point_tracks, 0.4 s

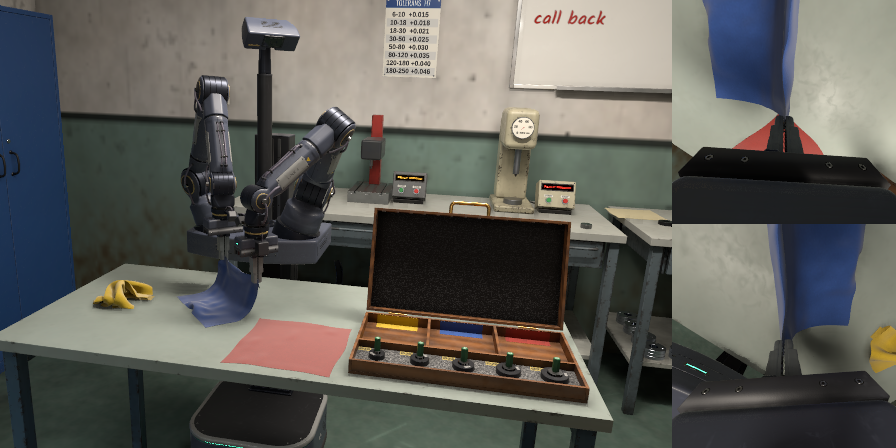R -347 97 1721, -3 97 24, -83 11 -55, 2. L -220 149 1538, -3 97 24, 83 -11 55, 2. Base. Camera 636, 3 -97 -24
0: (221.9, 216.5, 1.692)
1: (225.8, 253.8, 1.727)
2: (219.1, 254.8, 1.715)
10: (255.4, 235.1, 1.509)
11: (259.0, 276.4, 1.544)
12: (251.7, 277.7, 1.532)
base: (0.000, 0.000, 0.000)

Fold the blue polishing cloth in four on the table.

0: (230.2, 224.3, 1.713)
1: (233.8, 261.0, 1.748)
2: (227.9, 262.0, 1.737)
10: (263.7, 243.3, 1.529)
11: (267.2, 284.0, 1.563)
12: (260.7, 285.2, 1.552)
